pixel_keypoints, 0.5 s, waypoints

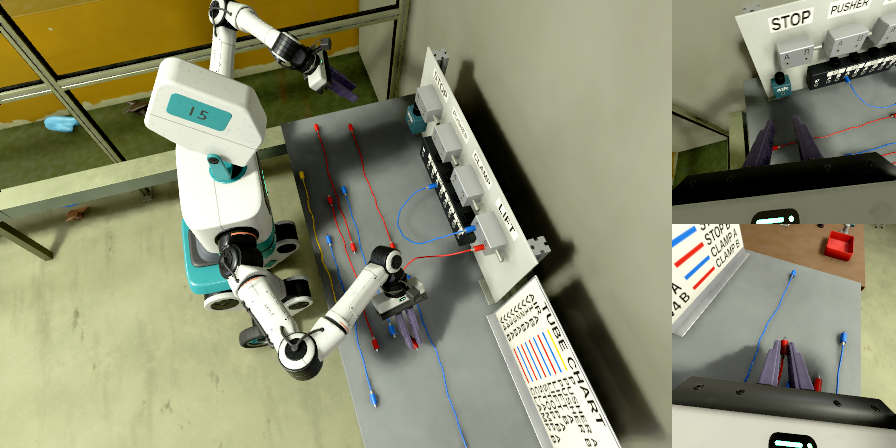R 204 308 1160, 32 86 40, -90 41 -16, 14. L 48 -396 1317, 69 24 68, 13 89 -44, 34. Base. Camera 2109, -3 -44 -90

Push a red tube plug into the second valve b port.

R556522438581564449577573448 L487274500516314499514290502 B500500500
